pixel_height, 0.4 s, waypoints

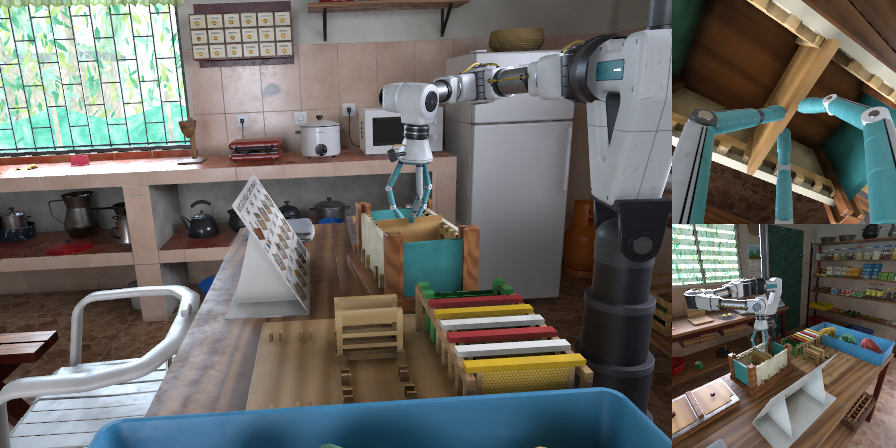R 175 322 1219, -6 100 7, -19 -8 98, 19, tips 0 -4 198, 17 12 200, -19 11 199. Base. Camera 496, -1 26 97, 100 4 0

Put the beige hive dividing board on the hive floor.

R409220167500500500495t500500501i500499500m501499500 B500500500
